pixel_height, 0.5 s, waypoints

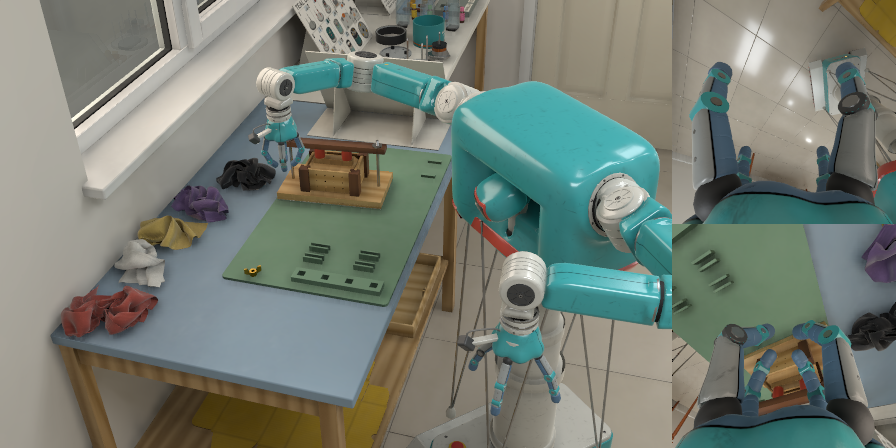R -189 1028 1772, 0 100 0, -4 0 100, 32, tips 0 -23 123, 22 0 123, 0 22 123, -22 0 123. L 239 1008 977, 0 100 0, -84 0 54, 126, tips 0 73 123, 73 0 123, 0 -73 123, -73 0 123. Base. Camera 1224, -3 57 82, 100 6 0

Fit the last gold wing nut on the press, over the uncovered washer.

R271189165500449501501t500500500i501500500m500501500r499500500 L513380215500500500500 B500500500
